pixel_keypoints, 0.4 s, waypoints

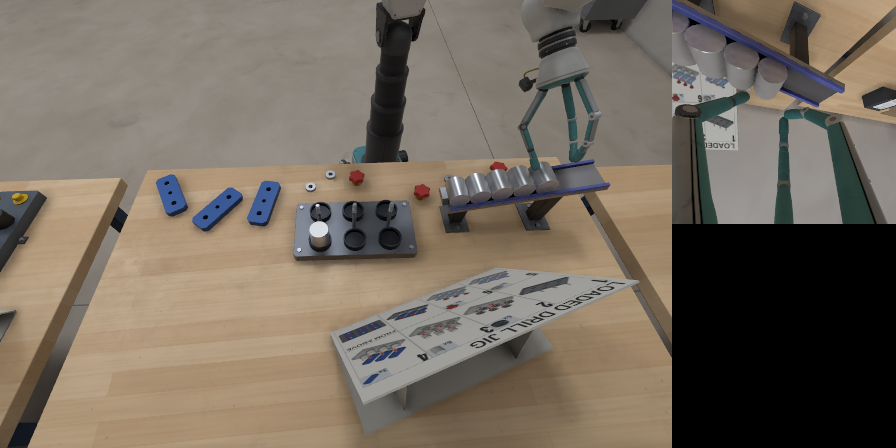R 482 -138 621, 27 95 17, 93 -21 -31, 39, tips 0 -65 200, 6 3 200, -6 3 200. Base. Camera 679, -3 -54 -84

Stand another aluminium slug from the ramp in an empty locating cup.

R721325533715415530745405534t500500500i499500500m500500500 B500500500
